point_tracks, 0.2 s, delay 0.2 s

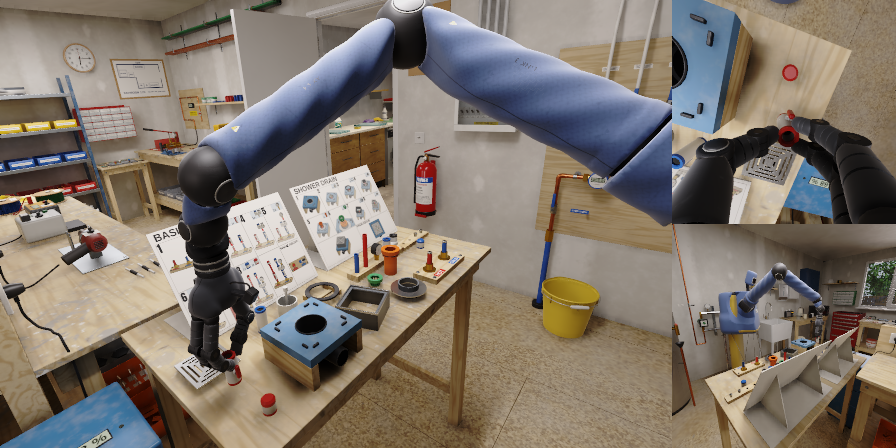R -203 246 679, 6 93 35, -45 34 -83, 13, tips 0 -17 175, 15 19 177, -15 20 177. Base. Camera 560, -7 -93 -35
0: (218.0, 297.6, 0.637)
1: (234.8, 345.9, 0.693)
2: (222.6, 357.1, 0.666)
3: (0.000, -0.017, 0.175)
4: (0.015, 0.019, 0.177)
5: (-0.015, 0.020, 0.177)
base: (0.000, 0.000, 0.000)

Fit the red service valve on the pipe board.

0: (231.9, 260.6, 0.641)
1: (245.6, 313.5, 0.691)
2: (238.5, 319.4, 0.675)
3: (0.000, 0.009, 0.162)
4: (0.015, -0.002, 0.169)
5: (-0.015, -0.003, 0.168)
